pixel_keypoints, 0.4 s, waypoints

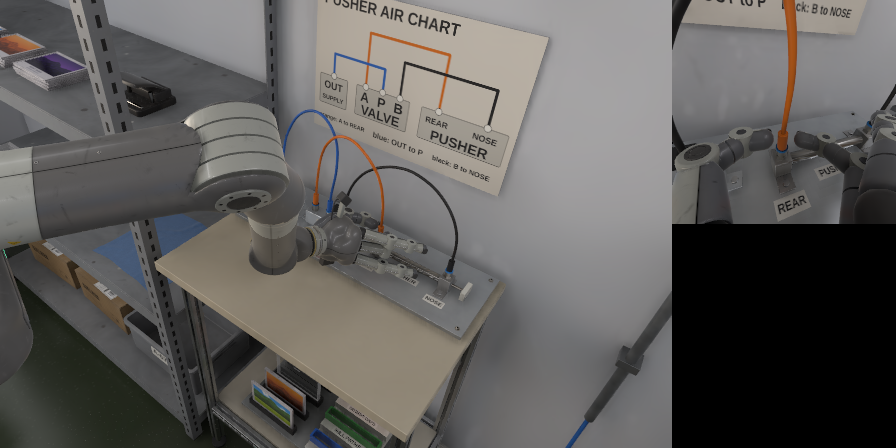R 103 13 1069, 79 -11 60, 56 54 -63, 24, tips 0 -25 157, 30 115 165, 0 23 160, -30 118 163. Camera 752, 5 -78 -63

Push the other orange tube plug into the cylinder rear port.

R489517471525496481543521467t500490501i500509492m500510500r500507495
